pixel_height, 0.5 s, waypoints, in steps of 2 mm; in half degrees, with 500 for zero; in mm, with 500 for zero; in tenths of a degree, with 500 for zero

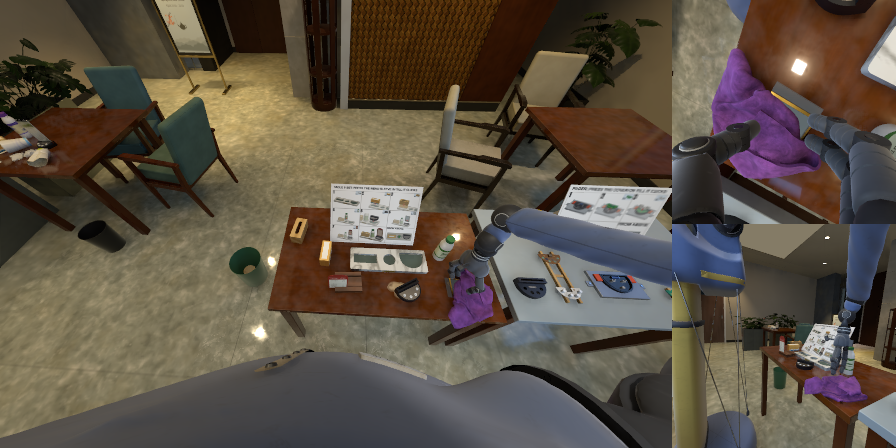R 532 913 371, 3 99 -16, -33 16 93, 61, tips 0 -43 177, 15 41 178, -15 40 178. Base. Camera 1743, 0 80 60, 100 1 0

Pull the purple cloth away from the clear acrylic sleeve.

R464290412512432507515t500493500i500508500m500509500 B500500500
